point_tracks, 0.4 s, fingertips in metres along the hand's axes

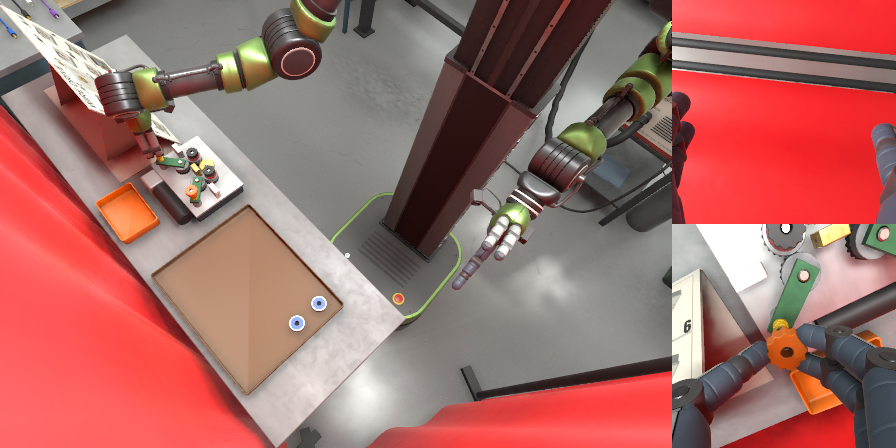R -449 -190 1031, -3 51 86, 39 80 -46, 16, tips 0 -17 145, 12 18 146, -12 15 146. L 232 71 696, -66 62 -43, -11 47 87, 126, tips 0 75 145, 12 -74 147, -12 -74 147. Base. Camera 1857, 7 -43 -90
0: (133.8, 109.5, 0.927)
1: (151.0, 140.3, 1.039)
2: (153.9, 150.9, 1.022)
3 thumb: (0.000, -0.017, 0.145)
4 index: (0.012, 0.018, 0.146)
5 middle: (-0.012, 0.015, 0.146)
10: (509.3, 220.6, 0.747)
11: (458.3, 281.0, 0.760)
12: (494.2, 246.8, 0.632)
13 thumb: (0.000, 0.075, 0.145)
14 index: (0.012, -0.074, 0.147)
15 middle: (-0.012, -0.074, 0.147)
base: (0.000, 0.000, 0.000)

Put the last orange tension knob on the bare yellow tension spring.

0: (134.0, 110.0, 0.929)
1: (151.8, 142.9, 1.037)
2: (153.4, 149.2, 1.027)
3 thumb: (0.000, -0.001, 0.138)
4 index: (0.012, 0.004, 0.141)
5 middle: (-0.012, 0.000, 0.141)
10: (509.3, 220.7, 0.747)
11: (458.3, 281.0, 0.760)
12: (494.4, 246.8, 0.632)
